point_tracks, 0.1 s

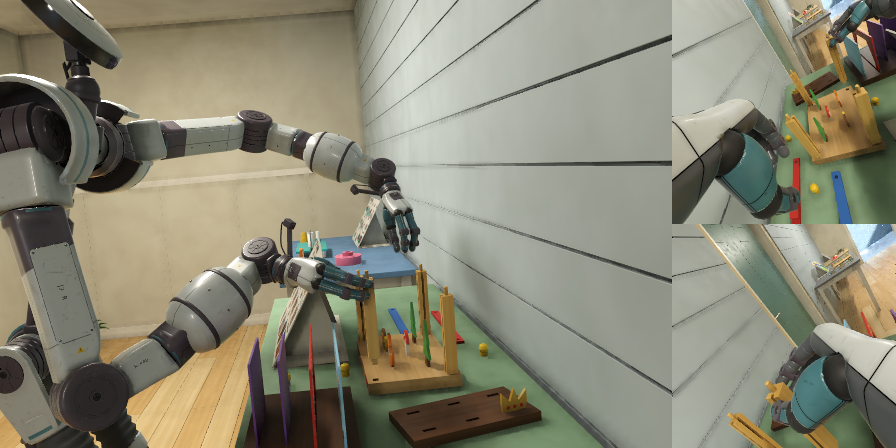R 55 128 1120, 96 26 5, 3 7 -100, 18, tips 22 39 153, 30 77 155, 6 77 155. L 190 63 1546, 13 99 -2, -33 6 94, 44, tips 21 -25 153, 29 -90 154, 6 -90 154. Base. Camera 1252, -9 -99 -11
0: (305.7, 269.5, 1.114)
1: (360.3, 282.5, 1.139)
2: (361.9, 285.7, 1.101)
3: (0.022, 0.039, 0.153)
4: (0.030, 0.077, 0.155)
5: (0.006, 0.077, 0.155)
10: (395.3, 203.6, 1.549)
11: (395.8, 245.0, 1.576)
12: (405.8, 244.4, 1.516)
13: (0.021, -0.025, 0.153)
14: (0.029, -0.090, 0.154)
15: (0.006, -0.090, 0.154)
base: (0.000, 0.000, 0.000)

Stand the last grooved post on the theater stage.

0: (305.9, 271.5, 1.115)
1: (360.8, 285.0, 1.133)
2: (361.7, 287.1, 1.110)
3: (0.023, 0.058, 0.147)
4: (0.029, 0.066, 0.151)
5: (0.006, 0.070, 0.152)
14: (0.029, -0.089, 0.154)
